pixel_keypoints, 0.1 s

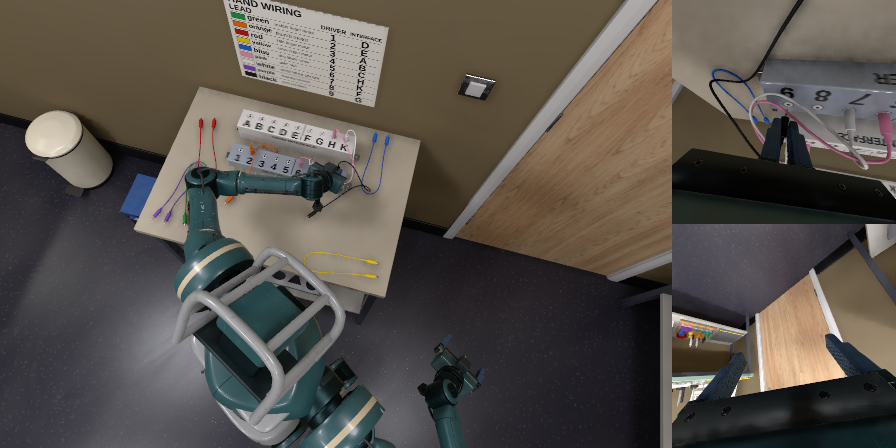R 350 360 1207, 50 -19 85, -68 -69 24, 110. L 2 -170 1415, 33 -32 89, -87 -47 15, 10. Base. Camera 1344, 3 -35 -93

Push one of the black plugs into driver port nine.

L486434503497419502502423503 B500500500
